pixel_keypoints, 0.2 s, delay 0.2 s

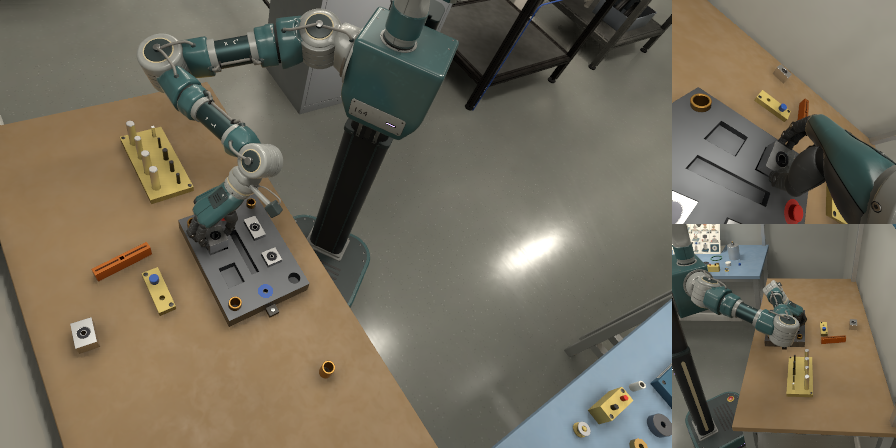R -271 26 1020, -21 55 81, -83 34 -44, 38, tips 15 19 124, 24 72 125, 6 73 125, -10 43 56, -22 42 51. Base. Camera 980, 21 -54 -81

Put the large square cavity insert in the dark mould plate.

R379474508388514504370525511t503528492i499485497m500486495r500500500l500500500
